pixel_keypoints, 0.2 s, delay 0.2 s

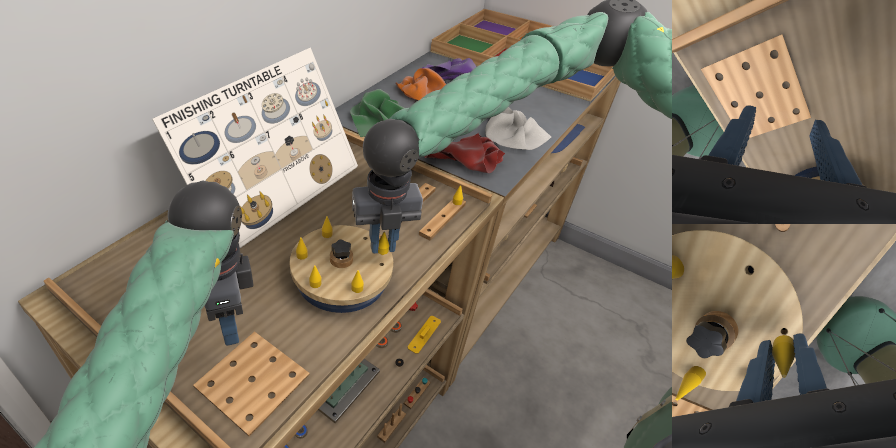R 86 37 929, 0 74 67, 99 -8 9, 20. L -163 146 777, 0 75 66, -28 -64 72, 55. Camera 761, 0 -74 -67

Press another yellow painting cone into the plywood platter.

R550458505540536505551534503 L380559500
